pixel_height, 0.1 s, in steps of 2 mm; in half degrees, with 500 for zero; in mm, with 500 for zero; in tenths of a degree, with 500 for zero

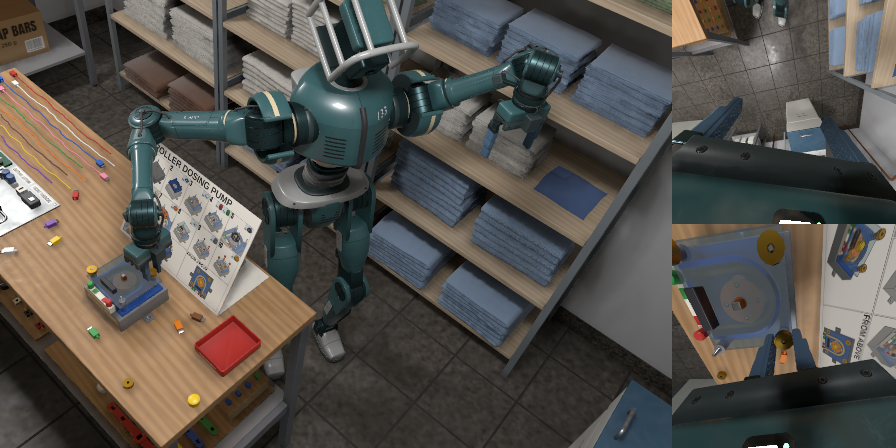R -316 1230 947, 0 100 -1, 57 1 82, 24. L 498 816 1063, 0 100 0, 91 0 41, 110. Base. Camera 2206, 9 72 69, 99 -12 0

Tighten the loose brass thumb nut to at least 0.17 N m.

R150270488500547500490 L506146695 B500500500
